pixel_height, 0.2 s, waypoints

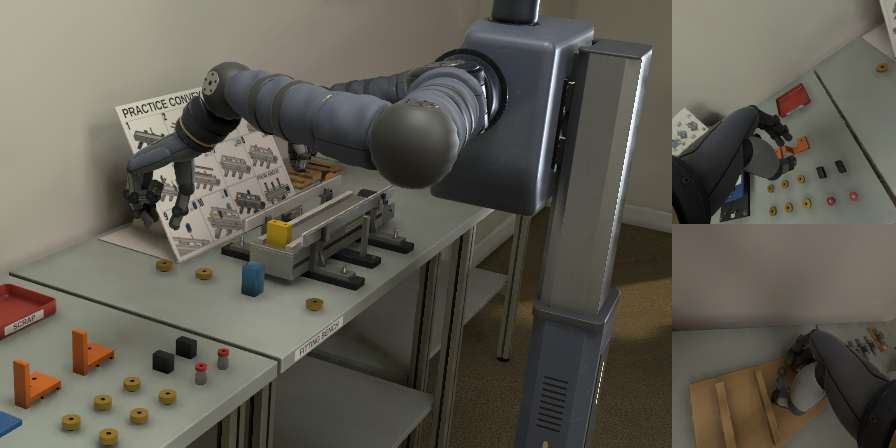R -47 680 2280, 0 100 0, -30 0 95, 11, tips 17 29 107, 18 65 108, 6 44 74, -10 40 66, -21 39 60. L -207 461 1282, 0 100 0, 94 0 -34, 21, tips 15 -28 125, 24 -65 125, 6 -64 125, -10 -40 66, -21 -39 60. Base. Camera 684, 2 33 94, 100 -7 0

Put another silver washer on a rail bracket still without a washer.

R295171002500500500497t500504499i500496500m500500500r500500500l500500500 L161216222500500500499t500500500i500500500m500500500r500499499l500500500 B500500500
